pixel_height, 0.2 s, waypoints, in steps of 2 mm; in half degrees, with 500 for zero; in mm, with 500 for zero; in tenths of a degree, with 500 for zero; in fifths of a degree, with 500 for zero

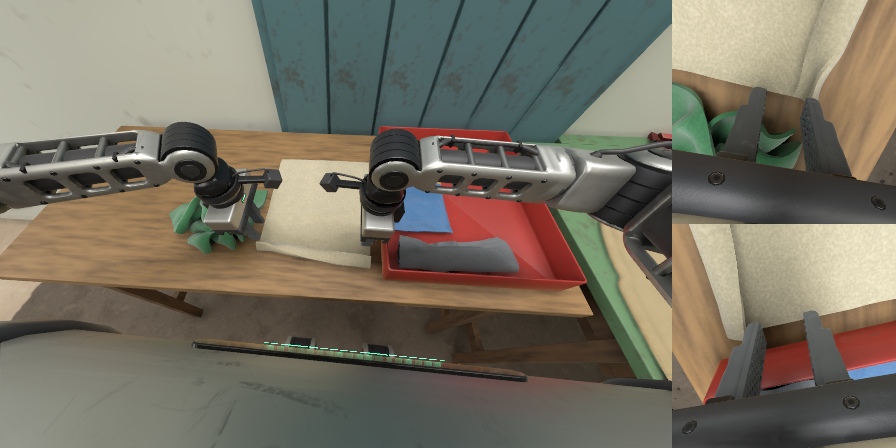R 64 409 235, -5 100 7, 6 -6 100, 31. L -171 409 249, 11 99 6, -6 6 -100, 29. Base. Head 5 58. Camera 1269, 0 85 53, 100 0 0

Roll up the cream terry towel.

R365237425517500498500 L256231425516499499503 B500500500
